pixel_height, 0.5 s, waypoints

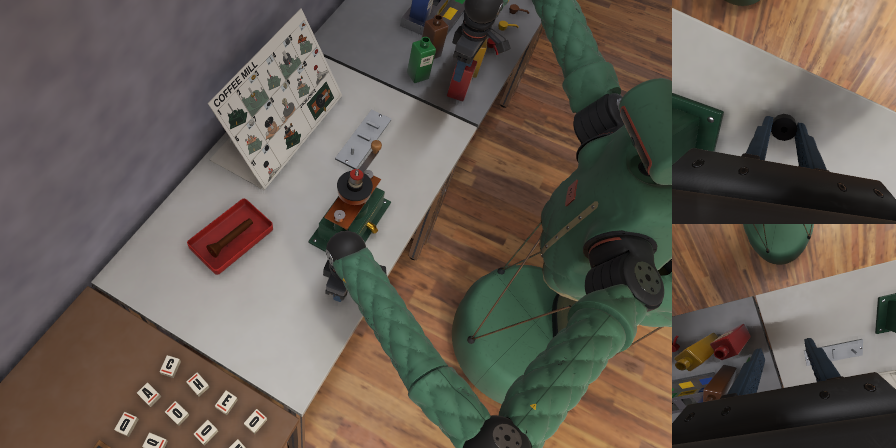R 385 1122 1146, 0 100 0, -51 0 -86, 56. L 71 1354 608, -1 100 0, -36 -1 -93, 32. Camera 1384, 4 86 51, 100 -4 0

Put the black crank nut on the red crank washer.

R462068262 L342248161500435500490
